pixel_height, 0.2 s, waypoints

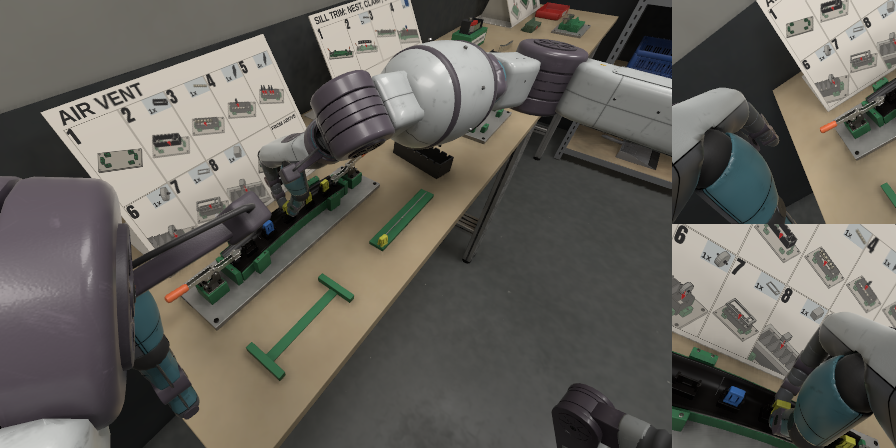R -89 418 460, -6 100 5, -69 -8 72, 0, tips 21 44 152, 24 71 154, 9 55 79. L -186 309 139, 0 100 0, 78 0 -63, 83, tips 21 14 152, 22 -126 154, 9 -54 93. Camera 493, 0 72 70, 100 0 0

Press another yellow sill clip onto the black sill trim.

R287204071500501500500t501512496i502488496m500500500 L138346184500500500499t500500500i500497499m500500500
